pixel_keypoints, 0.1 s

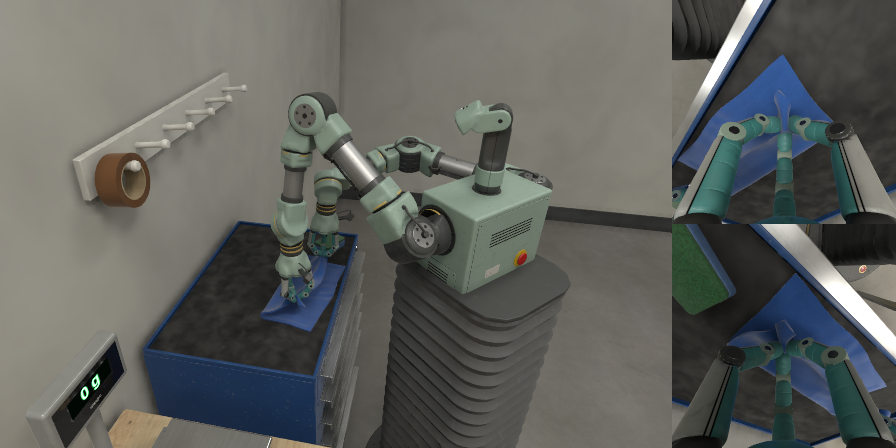R -42 90 1506, -8 86 50, -5 50 -87, 2, tips 0 -9 144, 9 5 144, -7 3 143. L -111 200 1318, 3 87 50, -50 44 -74, 6, tips 0 12 145, 9 -5 143, -9 -4 144. Camera 918, 1 -86 -51

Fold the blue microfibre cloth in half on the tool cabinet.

R491500501491547499491550505t500510494i484491490m514493490 L460560503462616505465610500t500489494i485508491m515508490
